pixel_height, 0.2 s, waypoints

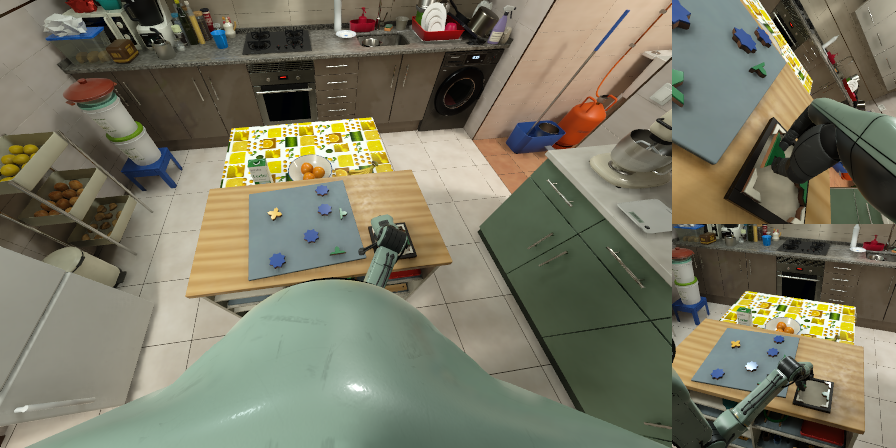R 185 793 446, 26 97 5, -14 -2 99, 6, tips 20 38 149, 22 71 150, 8 54 76, -14 52 67. Camera 847, 0 84 54, 100 0 0

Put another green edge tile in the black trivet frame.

R381237052500502500494t502513497i502488496m500500500r500500500
